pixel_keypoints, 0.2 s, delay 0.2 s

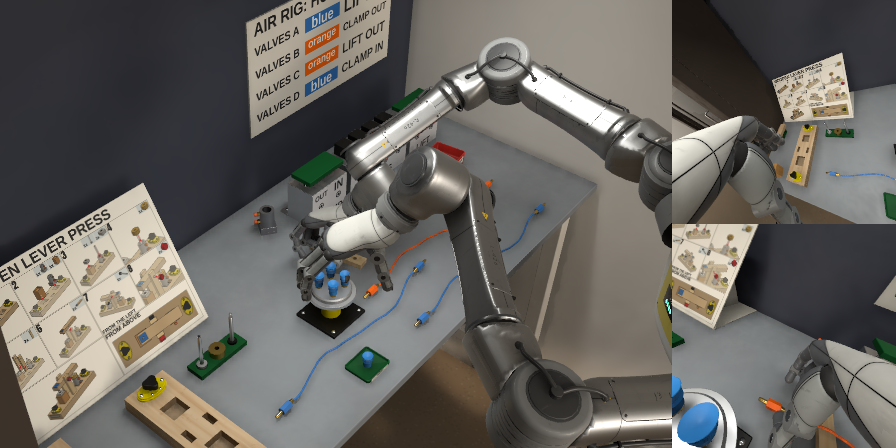R -46 79 1827, -18 89 42, -84 -36 40, 27, tips 15 21 122, 17 81 124, 7 47 80, -11 44 71. L 17 87 1333, -2 77 64, 100 -2 6, 104, tips 9 10 133, 25 -112 135, 6 -113 135, -11 -113 131. Base. Camera 1276, 3 -77 -64

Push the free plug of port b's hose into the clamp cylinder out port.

R487480501487564501467549502t500499500i500500500m500500499r500500500 L513494500550583500470586500 B500500500
